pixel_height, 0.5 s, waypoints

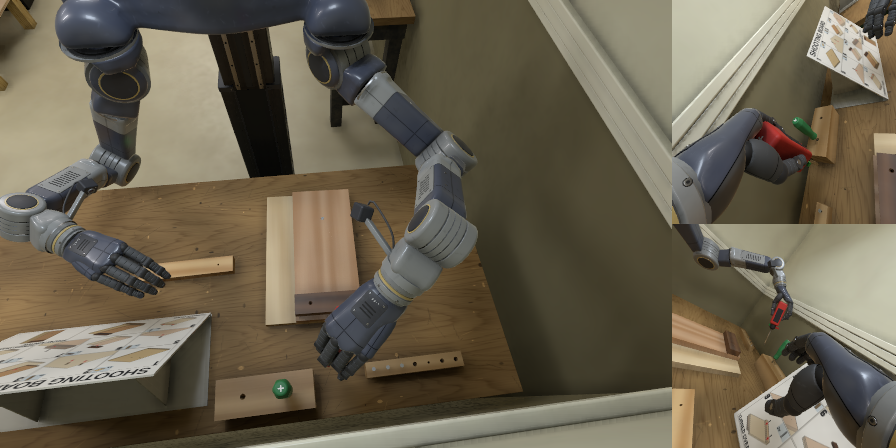R -333 635 217, 59 77 -26, 70 -64 -31, 75, tips 15 1 124, 21 92 125, 4 92 125, -13 92 122, -28 94 108. L 19 564 90, -14 98 -17, 72 22 65, 31, tips 32 -24 123, 18 -73 126, 3 -67 124, -12 -62 121, -27 -85 110. Base. Camera 819, 2 89 46, 100 -2 0

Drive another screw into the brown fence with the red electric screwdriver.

R151273185t500500500m500500500r500500500l500500500 L408347246515485489485t492460482i502529490m501511496r500503499l500500500 B500500500
